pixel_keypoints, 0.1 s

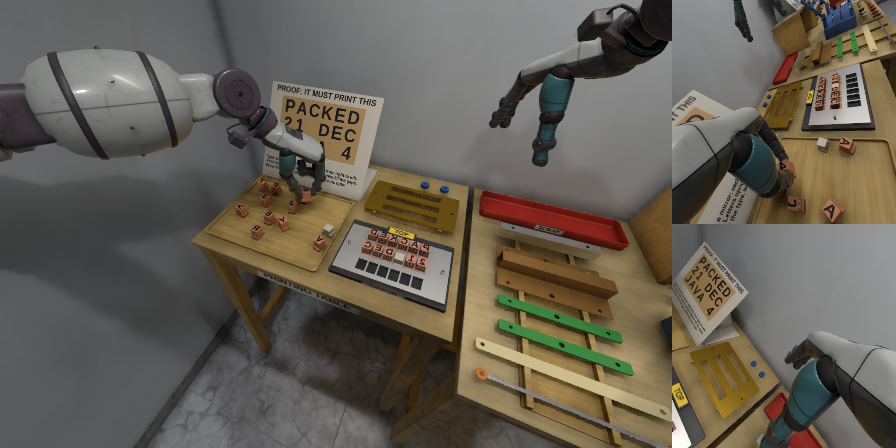R 343 -165 488, 0 70 71, -5 -71 70, 119, tips 21 -14 152, 30 130 154, 6 130 154. L -73 -84 638, -1 70 72, -97 17 -17, 5, tips 21 -41 153, 24 -75 155, 9 -56 78. Base. Head -3 46. Camera 488, 0 -70 -72

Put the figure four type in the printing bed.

R719259500702397500662343500t500500500i500500500m500500500 L474392460473460465480458466t502486496i502512496m500500500 B500500500
